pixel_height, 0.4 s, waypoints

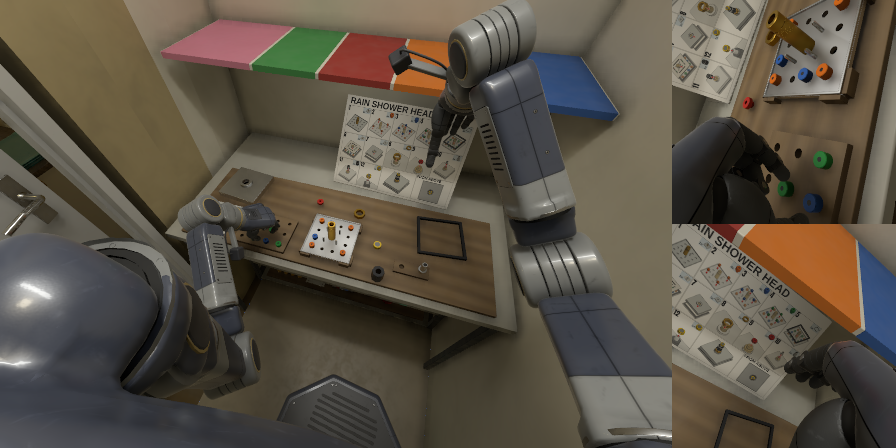R 202 317 446, 0 100 0, 39 0 92, 96, tips 15 -12 123, 21 106 124, 4 106 125, -13 107 122, -28 104 102. L -209 626 440, -14 97 21, -85 0 -53, 19, tips 15 -24 125, 15 -71 125, 6 -44 74, -10 -40 66, -22 -39 59. Camera 689, 0 79 61, 100 0 0

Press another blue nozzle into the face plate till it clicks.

R435143372 L264235057501500501499i500500500m500500500r500500500l500500500
